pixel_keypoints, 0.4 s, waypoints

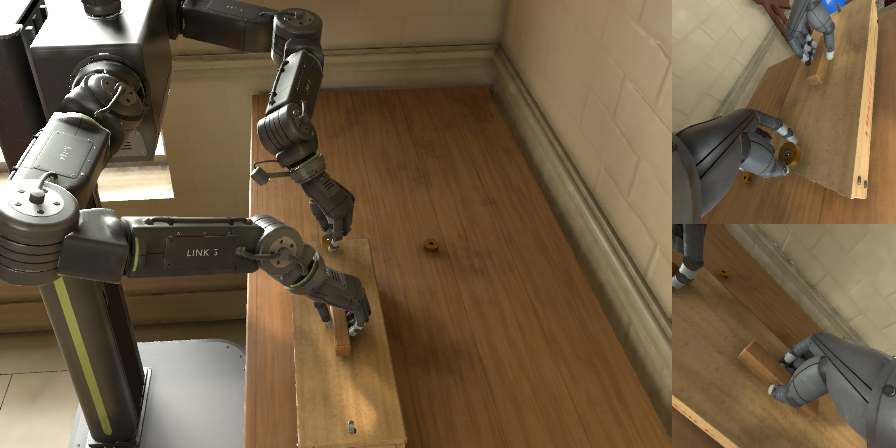R 6 144 1081, 0 77 64, 99 -10 13, 17, tips 13 24 105, 18 53 105, 3 53 105, -10 52 103, -23 52 91. L -10 26 1224, 1 79 62, -81 -36 46, 4, tips -1 -29 104, 27 -53 105, 6 -37 59, -8 -35 52, -18 -34 47. Base. Camera 893, 0 -78 -62

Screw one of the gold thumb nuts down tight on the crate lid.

R504553500496641501510639499t501523491i499485495m500497499r500496499l500500500 L492435500484515503502527498t506511500i493492500m500500500r500500500l501500499 B500500500
